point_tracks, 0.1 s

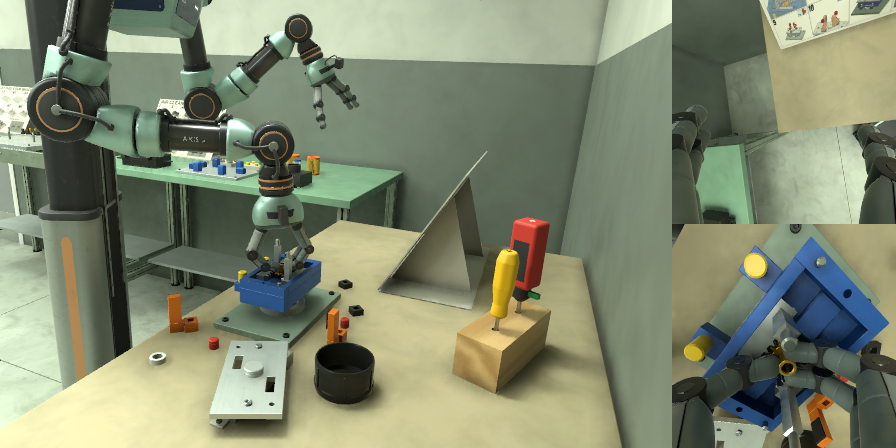R -99 86 885, 3 95 31, 94 -13 32, 2, tips 0 -11 129, 12 8 130, -12 7 131. L 5 -300 1311, 42 85 30, -55 51 -66, 126, tips 0 75 145, 12 -74 147, -12 -74 147. Base. Camera 418, 5 -96 -28
0: (276.7, 207.0, 0.848)
1: (275.1, 271.0, 0.881)
2: (286.6, 269.0, 0.888)
3: (0.000, -0.011, 0.129)
4: (0.012, 0.008, 0.130)
5: (-0.012, 0.007, 0.131)
10: (317.5, 70.1, 1.274)
11: (321.5, 122.2, 1.262)
12: (351.0, 102.8, 1.359)
13: (0.000, 0.075, 0.145)
14: (0.012, -0.074, 0.147)
15: (-0.012, -0.074, 0.147)
base: (0.000, 0.000, 0.000)

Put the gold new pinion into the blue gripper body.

0: (276.4, 208.2, 0.848)
1: (275.4, 271.9, 0.882)
2: (286.0, 270.1, 0.889)
3: (0.000, -0.007, 0.127)
4: (0.012, 0.004, 0.129)
5: (-0.012, 0.003, 0.128)
10: (317.4, 70.0, 1.274)
11: (321.4, 122.1, 1.262)
12: (350.9, 102.7, 1.358)
